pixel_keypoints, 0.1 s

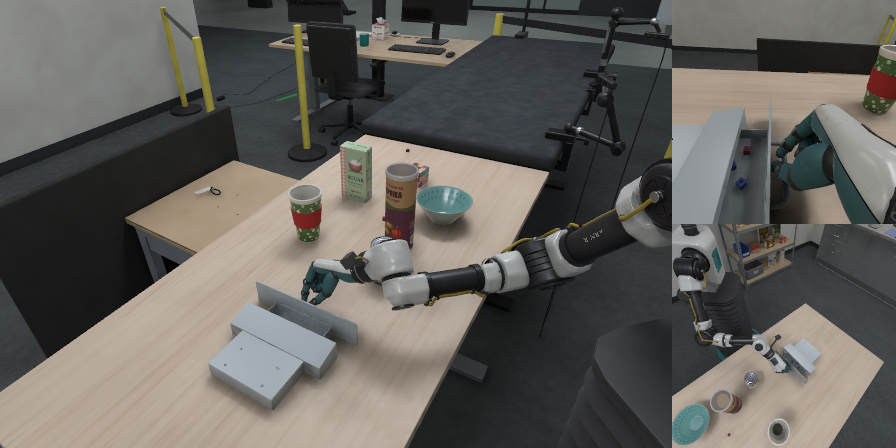R -60 168 993, -51 82 27, -60 -56 57, 0, tips 15 37 124, 16 57 126, 6 44 74, -10 40 66, -21 39 60. Camera 740, -4 -83 -55

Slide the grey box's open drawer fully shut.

R491559481t501500500i500500500m500500500r500500500l500500500
